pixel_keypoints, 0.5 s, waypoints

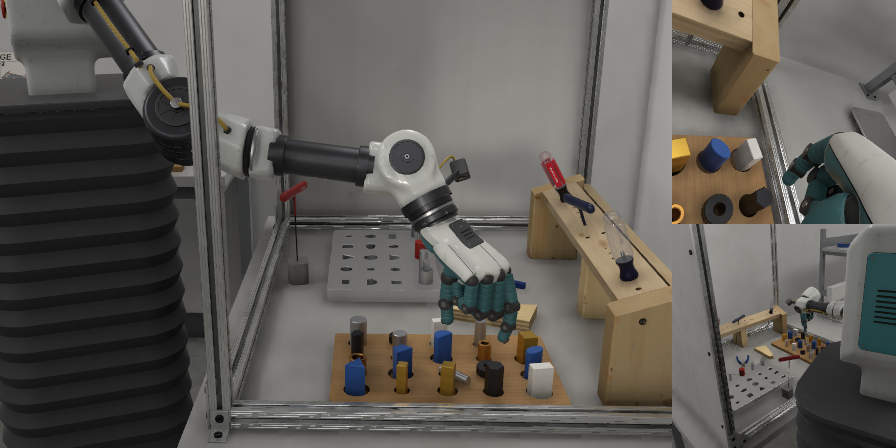R 176 126 984, 0 95 31, 76 20 -62, 44, tips 15 6 125, 16 86 125, 6 44 74, -10 40 66, -21 39 59. Base. Camera 1315, -1 -95 -32

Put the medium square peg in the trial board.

R619539490600668479630677504t500517499i500482500m500500500l500499500 B500500500
